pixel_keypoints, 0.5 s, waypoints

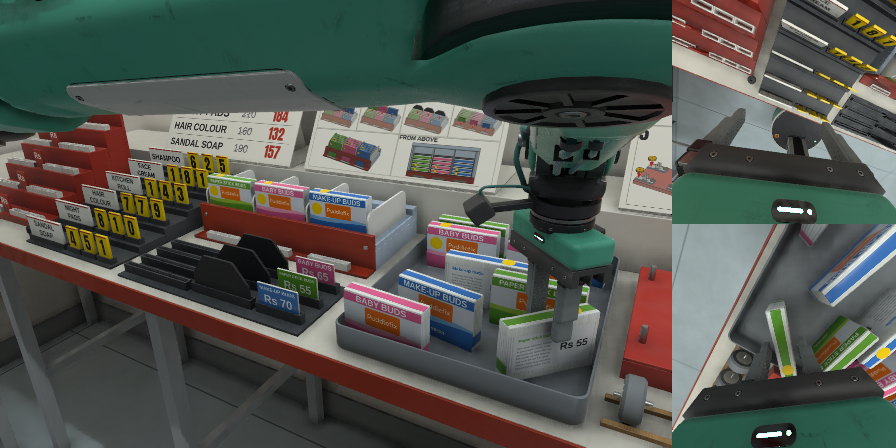R 245 110 579, 5 92 39, -23 -37 90, 38. L -576 -232 980, 5 93 37, 94 8 -32, 110. Base. Camera 1226, -5 -93 -38

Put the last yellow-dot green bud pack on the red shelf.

R722497500719653519701628483 B500500500
